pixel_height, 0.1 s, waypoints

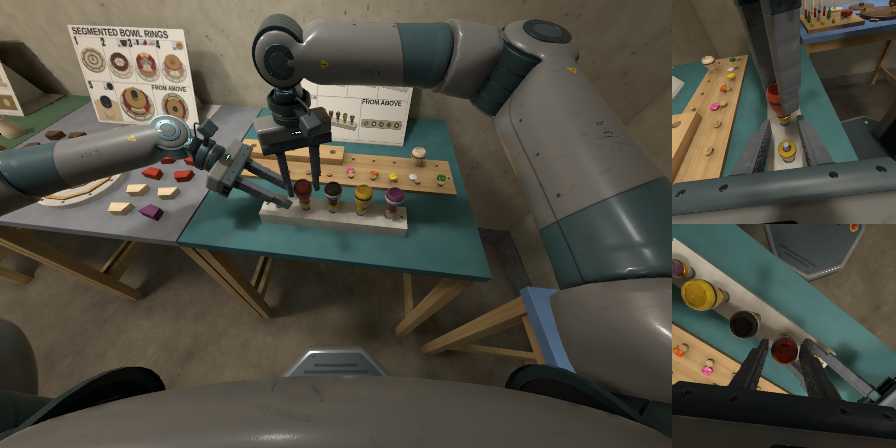R -76 367 377, 0 100 0, -94 0 -34, 50. L -115 400 382, 84 53 -12, -13 0 -99, 42. Base. Camera 470, 0 80 59, 100 0 0

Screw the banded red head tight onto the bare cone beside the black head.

R302186103500407500500 L301201050500500501500 B500500500
